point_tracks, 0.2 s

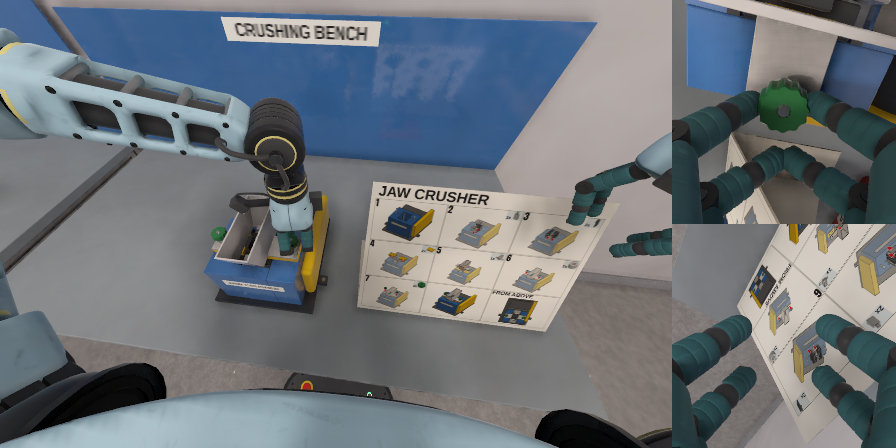R 355 4 291, 1 61 79, -42 -72 55, 36, tips 19 -26 131, 19 26 131, -19 26 131, -19 -26 131. L -71 31 440, 0 61 80, -9 -79 60, 22, tips 19 18 130, 19 -19 130, -19 -5 126, -19 5 126. Camera 548, 0 -61 -80
0: (740.3, 144.3, 0.196)
1: (633.4, 242.8, 0.276)
2: (585.8, 211.1, 0.307)
3: (0.019, -0.026, 0.131)
4: (0.019, 0.026, 0.131)
5: (-0.019, 0.026, 0.131)
6: (-0.019, -0.026, 0.131)
10: (288.9, 196.2, 0.345)
11: (299.0, 230.4, 0.453)
12: (298.8, 248.1, 0.428)
13: (0.019, 0.018, 0.130)
14: (0.019, -0.019, 0.130)
15: (-0.019, -0.005, 0.126)
16: (-0.019, 0.005, 0.126)

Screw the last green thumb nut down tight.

0: (740.9, 144.5, 0.195)
1: (633.9, 243.2, 0.275)
2: (585.9, 211.2, 0.307)
3: (0.019, -0.026, 0.132)
10: (287.7, 200.2, 0.340)
11: (300.8, 237.1, 0.443)
12: (295.1, 248.1, 0.428)
13: (0.019, -0.001, 0.122)
14: (0.019, 0.011, 0.116)
15: (-0.019, 0.009, 0.118)
16: (-0.019, -0.009, 0.118)
